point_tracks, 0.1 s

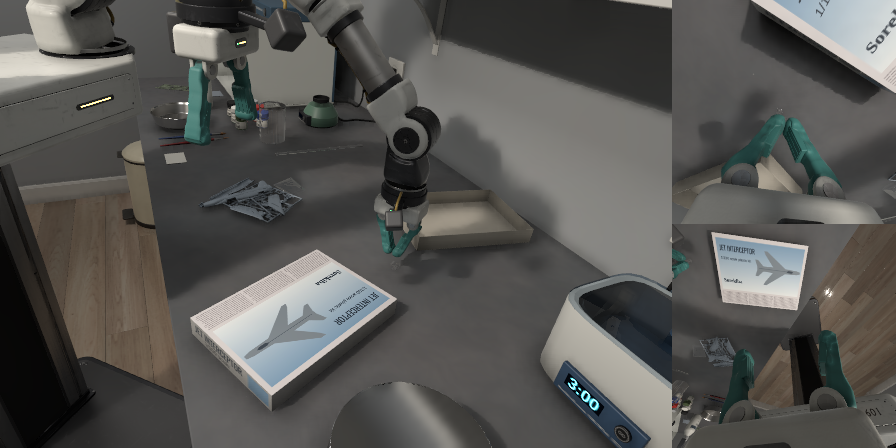R -115 -107 453, -7 85 53, -37 47 -80, 72. L 95 37 723, -7 85 52, -85 -32 41, 0. Camera 1215, 7 -85 -53
0: (214.2, -13.9, 0.390)
1: (246.3, 107.0, 0.490)
2: (194.8, 132.3, 0.416)
10: (404.8, 179.5, 0.660)
11: (387.9, 243.7, 0.727)
12: (399.0, 247.9, 0.719)

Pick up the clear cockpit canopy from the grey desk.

0: (214.2, -13.8, 0.390)
1: (246.4, 107.0, 0.490)
2: (194.9, 132.3, 0.416)
10: (407.4, 186.6, 0.675)
11: (390.8, 248.9, 0.741)
12: (401.8, 252.9, 0.733)
